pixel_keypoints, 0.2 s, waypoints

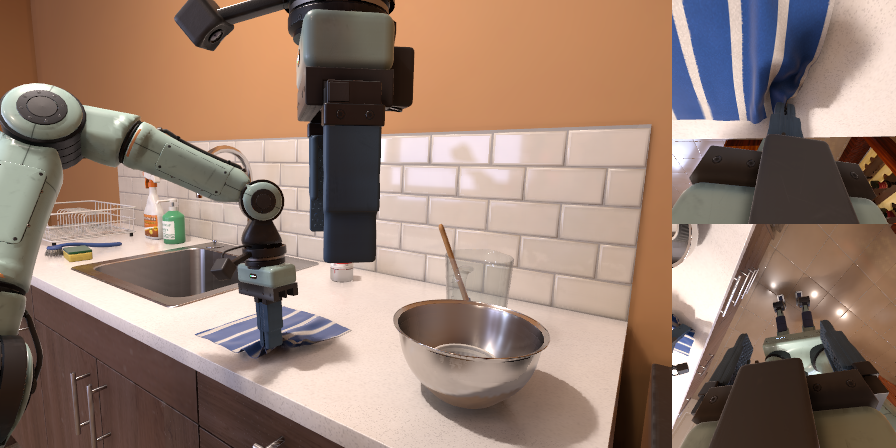R 1 1 281, -1 99 15, 14 15 -98, 94. L -105 186 671, 6 99 8, 72 1 -69, 2. Camera 317, 1 -99 -15

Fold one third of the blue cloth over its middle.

R502224499 L422539542435646519431646516
